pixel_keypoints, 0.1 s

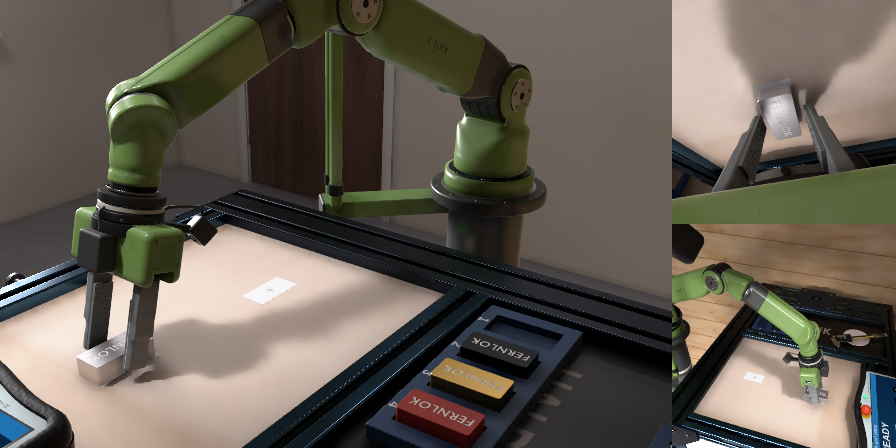R -219 130 768, -16 97 18, 80 23 -55, 50. Camera 431, 0 -92 -39

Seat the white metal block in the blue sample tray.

R292519500269687486289702515
